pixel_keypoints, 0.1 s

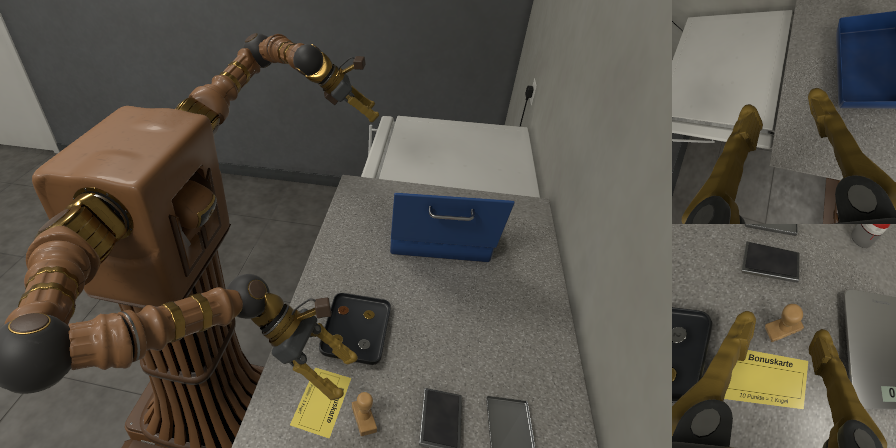R 7 256 810, 72 66 20, -34 60 -73, 58. L 89 -302 1243, 75 46 47, 10 63 -77, 50. Camera 814, -1 -78 -63

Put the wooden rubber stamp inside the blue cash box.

R465683501522721498509773505 L499287500
